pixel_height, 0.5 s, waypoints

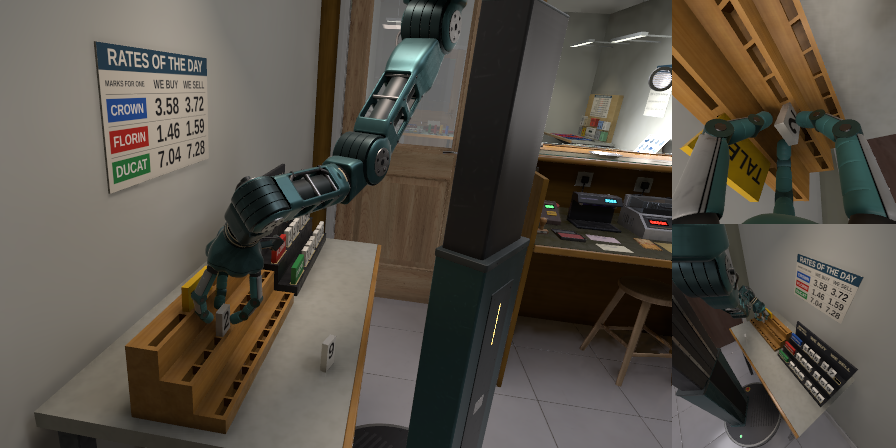R -171 388 657, -22 97 4, 35 12 -93, 34, tips 0 -25 153, 22 13 153, -22 13 152. Base. Camera 503, 2 31 95, 100 -7 0

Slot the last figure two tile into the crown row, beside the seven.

R221309115500500500468t500511500i492495500m510494500 B500500500
